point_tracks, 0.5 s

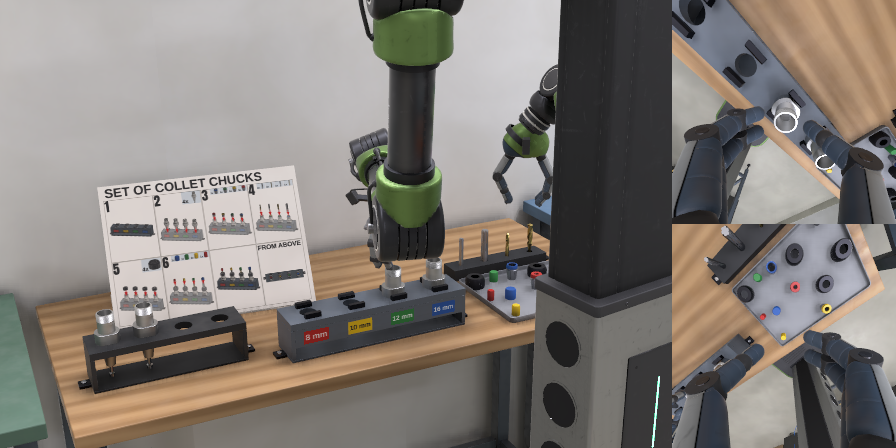R 382 -56 1954, 3 94 35, 98 3 -18, 43, tips 0 -31 146, 12 29 147, -12 29 147. L 104 62 1869, 2 95 32, 42 -30 85, 42, tips 0 30 145, 12 -29 146, -12 -30 147. Base. Camera 1690, -3 -94 -35
0: (525.1, 138.4, 1.912)
1: (507.2, 195.2, 1.959)
2: (538.9, 196.0, 1.948)
3: (0.000, -0.031, 0.146)
4: (0.012, 0.029, 0.147)
5: (-0.012, 0.029, 0.147)
10: (388.1, 195.8, 1.830)
11: (394.3, 249.6, 1.896)
12: (382.2, 260.2, 1.843)
13: (0.000, 0.030, 0.145)
14: (0.012, -0.029, 0.146)
15: (-0.012, -0.030, 0.147)
base: (0.000, 0.000, 0.000)

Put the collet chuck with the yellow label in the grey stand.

0: (524.9, 138.4, 1.912)
1: (507.1, 195.2, 1.959)
2: (538.7, 196.0, 1.948)
3: (0.000, -0.030, 0.146)
4: (0.012, 0.030, 0.147)
5: (-0.012, 0.030, 0.147)
10: (325.9, 187.9, 1.787)
11: (334.2, 243.0, 1.854)
12: (321.3, 254.0, 1.799)
14: (0.012, -0.030, 0.147)
